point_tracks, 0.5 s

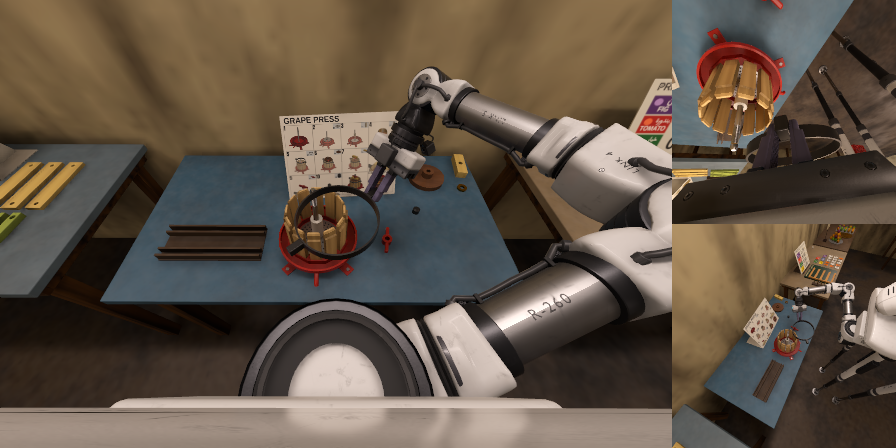R 86 -71 544, -40 76 52, 62 64 -47, 16. Base. Head 0 54. Camera 1466, 0 -58 -81
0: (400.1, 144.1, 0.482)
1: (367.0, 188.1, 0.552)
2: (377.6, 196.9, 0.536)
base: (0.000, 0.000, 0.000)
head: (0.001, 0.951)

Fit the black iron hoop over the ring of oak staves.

0: (385.5, 158.5, 0.520)
1: (354.9, 188.5, 0.610)
2: (355.4, 194.2, 0.598)
